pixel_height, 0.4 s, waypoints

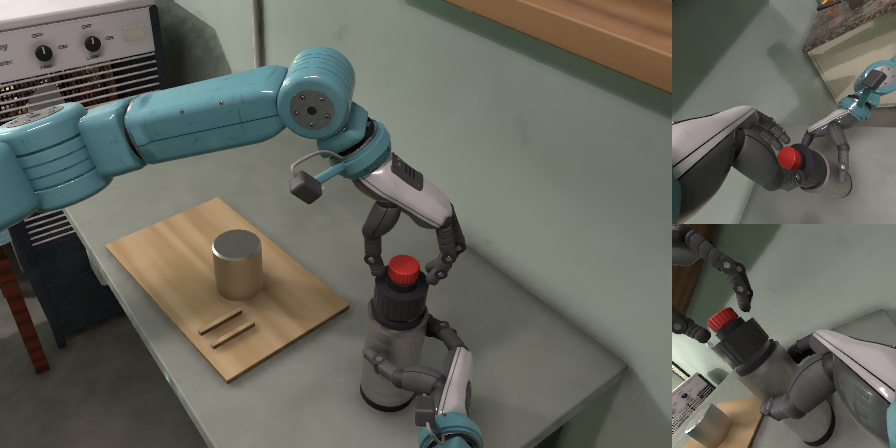R 95 568 508, -64 17 75, 76 -1 65, 64, tips 15 8 124, 21 88 126, 4 88 125. L 94 452 509, 0 100 0, -100 0 9, 45, tips 15 -17 125, 21 -76 125, 4 -77 125. Camera 673, 2 61 79, 100 -4 0

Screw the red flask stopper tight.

R396339104500500500485t503538492i499476497m500486498 L406266221500446500500t499501500i500500500m500500500
